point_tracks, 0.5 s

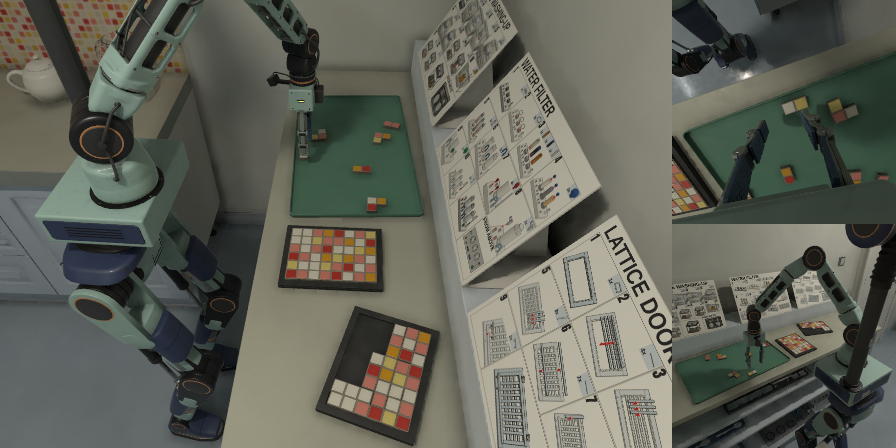R -83 -229 1263, -1 69 72, 8 -72 69, 58. Base. Camera 835, 1 -69 -73
0: (302.8, 101.4, 1.177)
1: (302.9, 148.5, 1.236)
2: (306.6, 131.6, 1.290)
base: (0.000, 0.000, 0.000)

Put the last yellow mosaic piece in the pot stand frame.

0: (299.8, 101.5, 1.206)
1: (301.3, 147.5, 1.267)
2: (302.6, 130.8, 1.320)
